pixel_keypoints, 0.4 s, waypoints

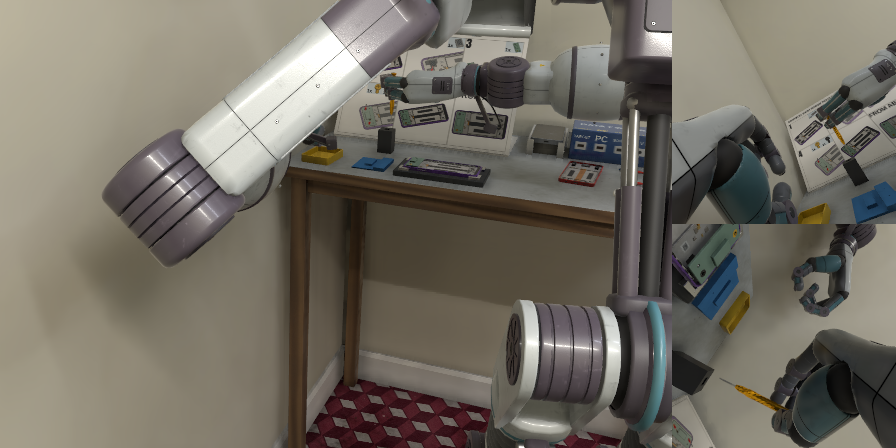R 127 -302 1530, -51 -28 82, -86 15 -49, 4, tips 21 44 153, 33 68 155, 9 69 154. L -30 -198 1413, 20 29 94, -12 96 -27, 3, tips 24 -41 133, 27 -75 135, 9 -54 93. Base. Camera 1254, 3 -93 -37

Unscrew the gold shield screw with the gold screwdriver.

R584306470566295477559295482t502514495i498492497m499495498 L469310500483360499485341501t500500500i500499500m500500499 B500500500
